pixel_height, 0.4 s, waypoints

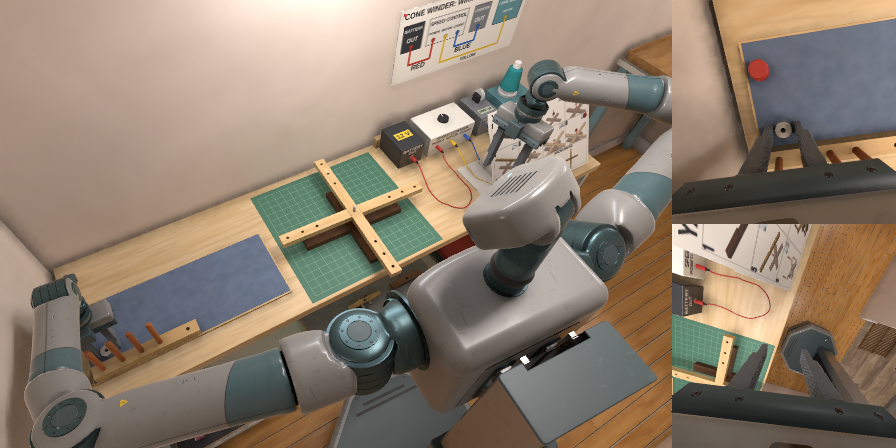R 448 852 832, -11 99 -9, 64 0 -77, 60. L -532 1080 425, 0 100 0, 87 0 50, 40. Base. Camera 1101, 2 80 60, 100 -3 0

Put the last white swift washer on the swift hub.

R498168250500500500500 L105348020500500500492 B500500500
